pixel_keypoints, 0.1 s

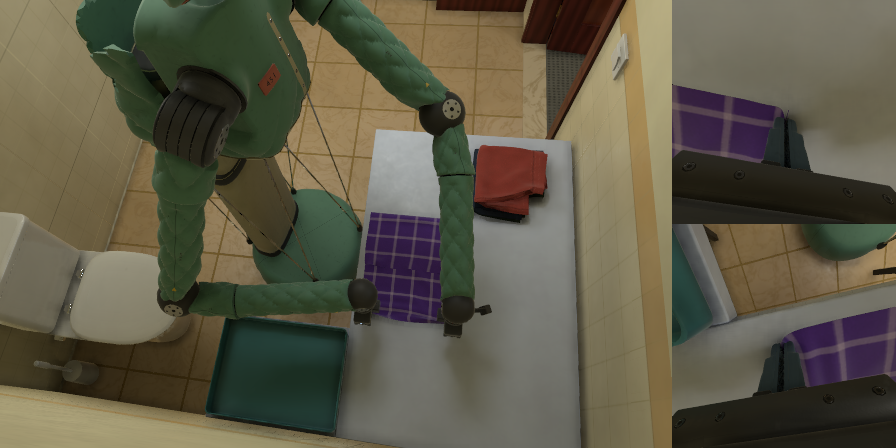R 93 269 1548, 12 38 92, 14 -92 36, 3. L 340 295 1507, 12 38 92, -14 92 -37, 3. Base. Camera 1547, -11 -38 -92

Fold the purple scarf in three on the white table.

R526615500529637498530621500 L616632500612653499613638501 B500500500
